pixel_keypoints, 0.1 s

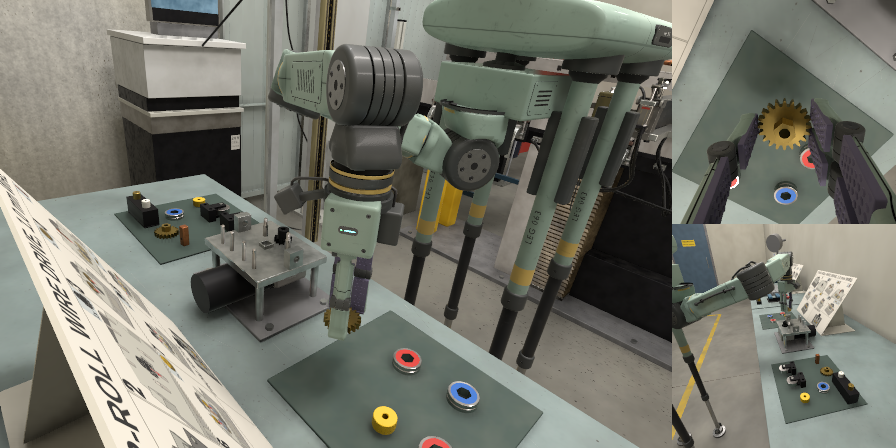R 9 98 472, -10 90 42, 22 -39 89, 42. Base. Camera 390, 9 -90 -43

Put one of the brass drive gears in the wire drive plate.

R504426540486583554502555523 B500500500
